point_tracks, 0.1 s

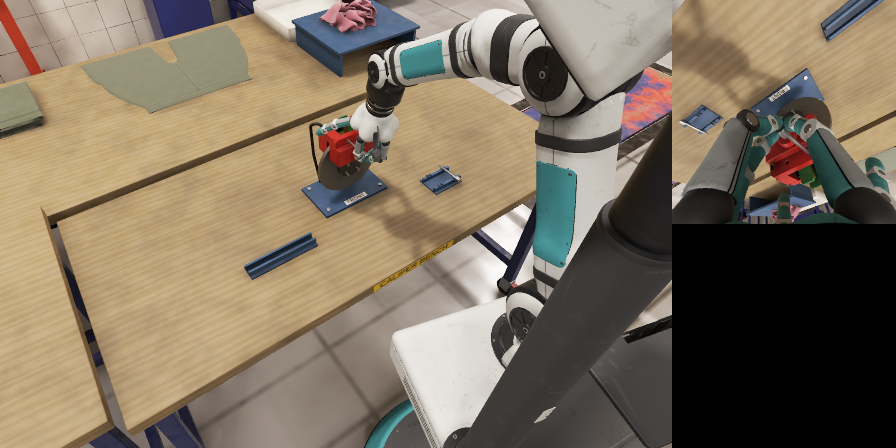R 69 -167 1058, -13 50 86, -55 -76 36, 151, tips 0 -16 146, 12 -3 149, 69 94 130, -69 95 130, -13 -4 150. Base. Camera 892, -2 -67 -74
0: (375.1, 116.6, 0.956)
1: (385.7, 178.4, 1.028)
2: (344.3, 127.7, 1.089)
3: (0.000, -0.016, 0.146)
4: (0.012, -0.003, 0.149)
5: (0.069, 0.094, 0.130)
6: (-0.069, 0.095, 0.130)
7: (-0.013, -0.004, 0.150)
base: (0.000, 0.000, 0.000)

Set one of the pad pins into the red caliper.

0: (374.4, 116.0, 0.957)
1: (385.1, 177.9, 1.029)
2: (343.7, 127.1, 1.090)
4: (0.001, -0.002, 0.144)
5: (0.068, 0.094, 0.130)
6: (-0.069, 0.095, 0.129)
7: (-0.002, -0.003, 0.145)
